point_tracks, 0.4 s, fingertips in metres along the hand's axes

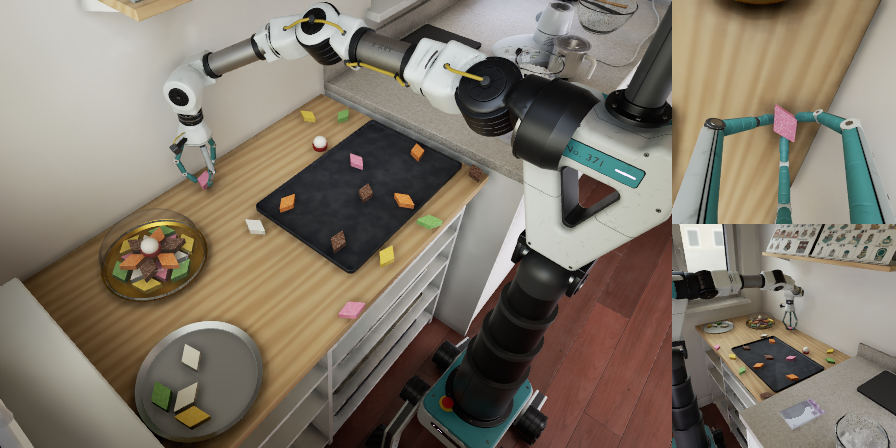R -365 -128 1312, -4 64 77, -62 -62 48, 35, tips 0 -22 199, 23 13 200, -20 12 199. Base. Camera 915, 0 -67 -74
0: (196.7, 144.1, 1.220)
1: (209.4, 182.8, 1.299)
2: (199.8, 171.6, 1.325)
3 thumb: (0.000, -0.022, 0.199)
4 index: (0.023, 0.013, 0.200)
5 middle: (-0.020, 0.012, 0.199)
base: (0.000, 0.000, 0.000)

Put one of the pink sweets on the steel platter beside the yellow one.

0: (204.3, 138.7, 1.154)
1: (214.9, 178.4, 1.236)
2: (206.9, 170.1, 1.254)
3 thumb: (0.000, -0.017, 0.197)
4 index: (0.013, 0.007, 0.196)
5 middle: (-0.014, 0.012, 0.198)
base: (0.000, 0.000, 0.001)
